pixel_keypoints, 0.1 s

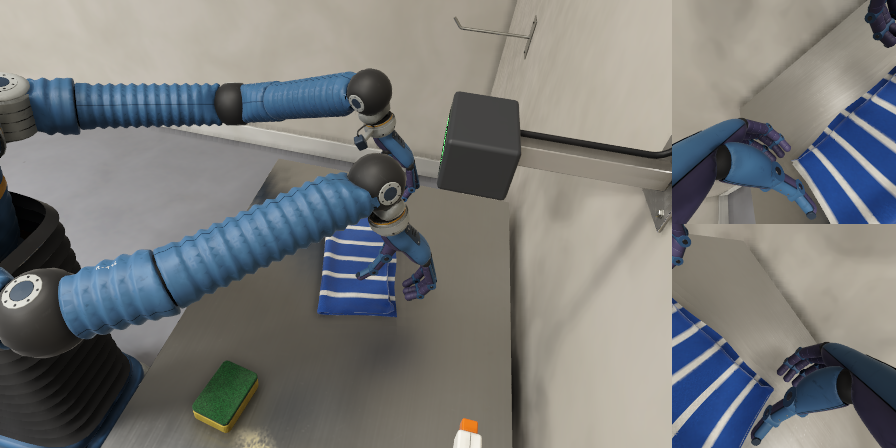R 90 101 890, -31 70 65, 95 26 17, 74, tips 15 -3 142, 23 86 142, 6 86 142, -11 86 138. L 94 -70 1080, -30 70 65, -95 -26 -17, 73, tips 15 2 142, 23 -86 142, 6 -86 142, -11 -87 137. Camera 747, 5 -74 -67

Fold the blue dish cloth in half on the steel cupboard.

R555489455507555464561570459t500500500i500500500m501500500r500500500 L545355477510418483548431478t500501500i500500500m500500500r500500500
